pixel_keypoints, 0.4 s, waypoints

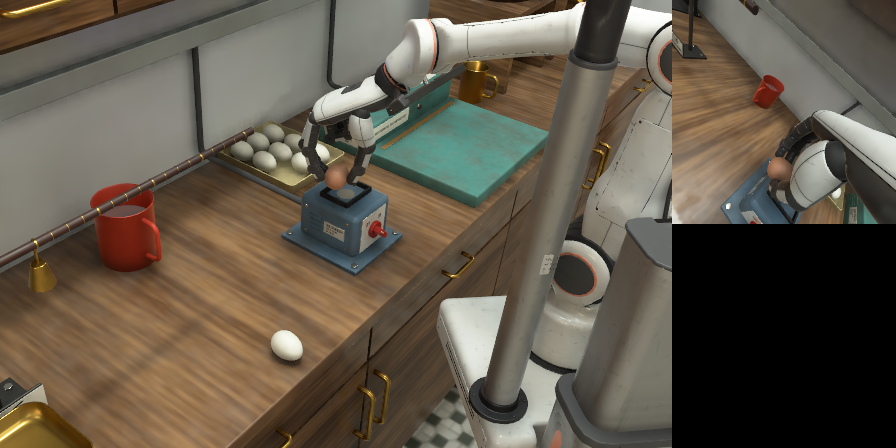R 1 -95 1335, -6 81 58, -95 -22 22, 36, tips 22 37 177, 33 94 178, 9 95 178, -15 61 80, -31 60 73. Camera 1756, 6 -81 -59

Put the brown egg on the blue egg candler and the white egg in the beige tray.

R512326534517415531498406534t500507499i499497499m500497499r500501500l501500500
